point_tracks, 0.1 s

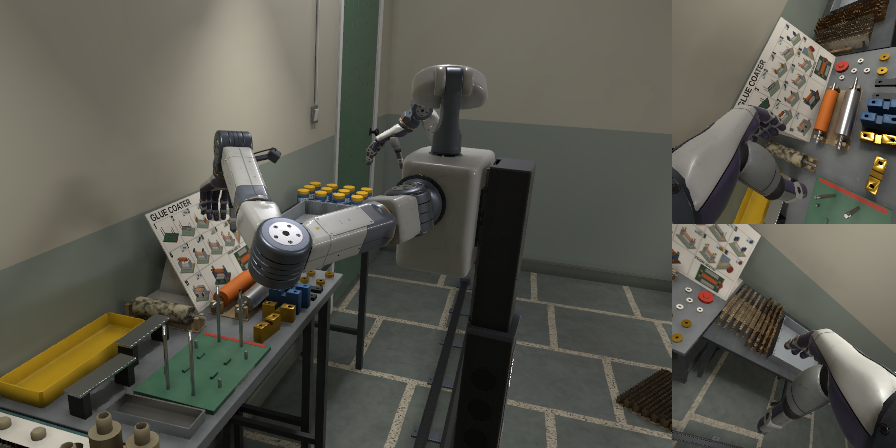R 165 -203 1847, -4 95 30, -91 -15 37, 96, tips 15 -12 123, 21 106 124, 4 106 125, -13 107 122, -28 104 102. L -260 -8 1311, -4 95 31, 47 29 -83, 80, tips 15 1 124, 21 -94 125, 4 -94 125, -12 -95 122, -28 -94 107. Base. Camera 701, 4 -95 -30
0: (386.6, 126.6, 1.811)
1: (400.9, 164.5, 1.826)
2: (368.1, 160.6, 1.869)
3: (0.015, -0.012, 0.123)
4: (0.021, 0.106, 0.124)
5: (0.004, 0.106, 0.125)
6: (-0.013, 0.107, 0.122)
7: (-0.028, 0.104, 0.102)
10: (224.5, 170.2, 1.274)
11: (232.4, 225.8, 1.270)
12: (219.5, 213.9, 1.353)
13: (0.015, 0.001, 0.124)
14: (0.021, -0.094, 0.125)
15: (0.004, -0.094, 0.125)
16: (-0.012, -0.095, 0.122)
17: (-0.028, -0.094, 0.107)
base: (0.000, 0.000, 0.000)

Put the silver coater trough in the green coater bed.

0: (386.6, 126.6, 1.811)
1: (400.9, 164.5, 1.826)
2: (368.1, 160.7, 1.869)
10: (215.3, 177.3, 1.229)
11: (221.2, 235.2, 1.221)
12: (213.3, 222.1, 1.309)
15: (0.004, -0.095, 0.125)
17: (-0.028, -0.096, 0.107)
